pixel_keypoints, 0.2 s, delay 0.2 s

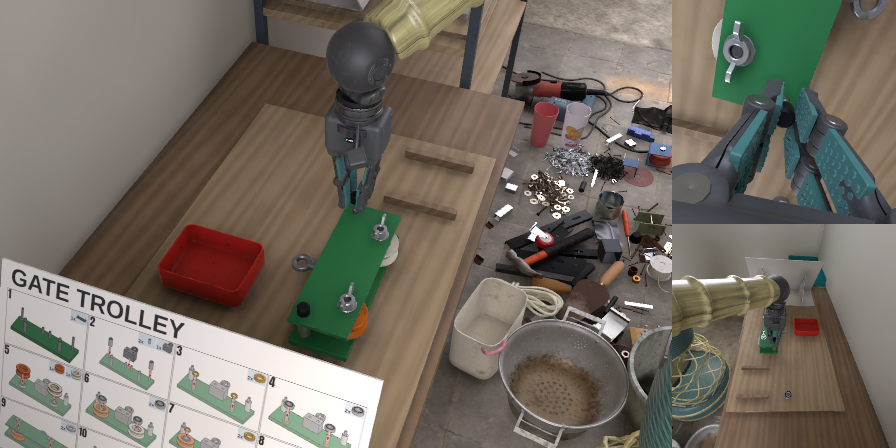R 30 -48 1114, 0 70 72, -94 -25 24, 13. Camera 875, 1 -70 -72

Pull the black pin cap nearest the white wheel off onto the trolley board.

R526343520530441520518436517
